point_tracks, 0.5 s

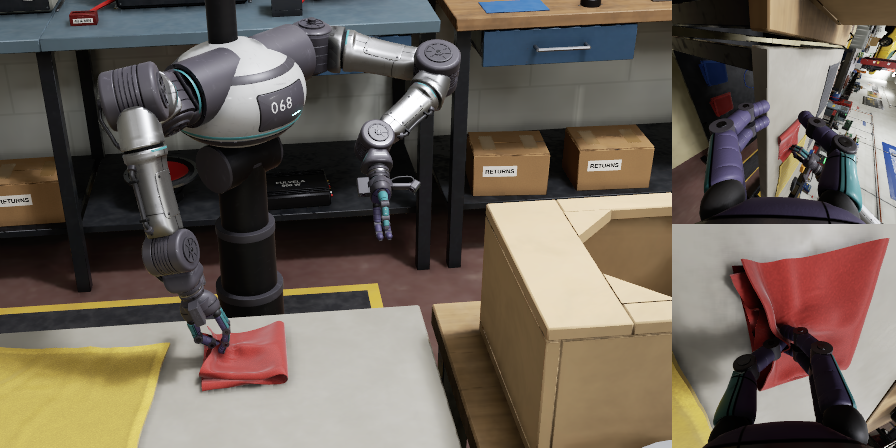R -172 179 1437, 34 81 49, 93 -36 -5, 0, tips 0 -2 97, 8 2 98, -8 1 97. L 81 9 1599, 9 88 -48, 3 -48 -88, 23, tips 0 18 96, 8 -17 96, -8 -17 97. Camera 1760, -2 -88 -47
0: (185.2, 280.6, 1.378)
1: (212.2, 346.0, 1.437)
2: (224.7, 341.3, 1.436)
3: (0.000, -0.002, 0.097)
4: (0.008, 0.002, 0.098)
5: (-0.008, 0.001, 0.097)
10: (376.5, 166.8, 1.656)
11: (385.1, 222.2, 1.580)
12: (383.3, 234.7, 1.618)
13: (0.000, 0.018, 0.096)
14: (0.008, -0.017, 0.096)
15: (-0.008, -0.017, 0.097)

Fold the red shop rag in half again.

0: (156.4, 294.6, 1.381)
1: (210.8, 346.7, 1.435)
2: (220.6, 338.6, 1.431)
3: (0.000, 0.030, 0.064)
4: (0.008, -0.027, 0.074)
5: (-0.008, -0.026, 0.075)
10: (376.4, 166.7, 1.656)
11: (385.2, 222.2, 1.580)
12: (383.3, 234.7, 1.618)
13: (0.000, 0.018, 0.097)
15: (-0.008, -0.018, 0.097)
